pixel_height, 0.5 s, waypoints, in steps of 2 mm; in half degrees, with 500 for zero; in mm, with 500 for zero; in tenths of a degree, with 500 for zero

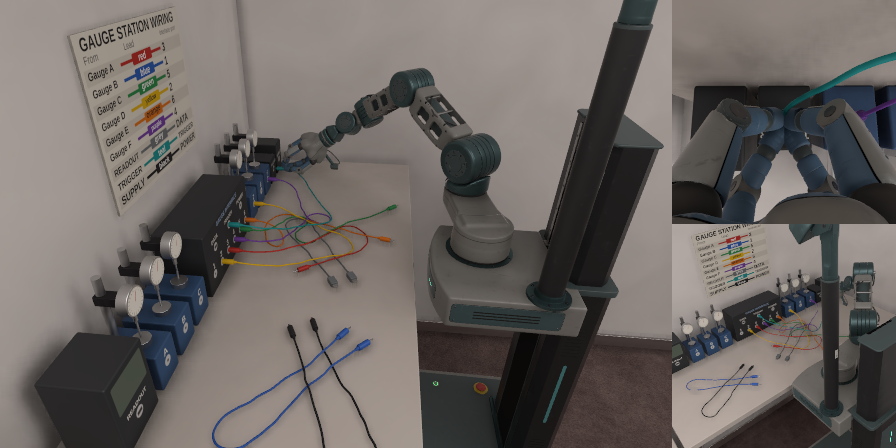R -168 645 1455, -80 59 9, -49 -57 -65, 2, tips 0 -12 156, 11 0 156, 0 9 155, -9 0 156. Base. Camera 1566, 0 52 85, 100 0 0

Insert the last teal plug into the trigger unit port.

R278164460500500500498t500505498i494500497m500496498r505500497 B500500499
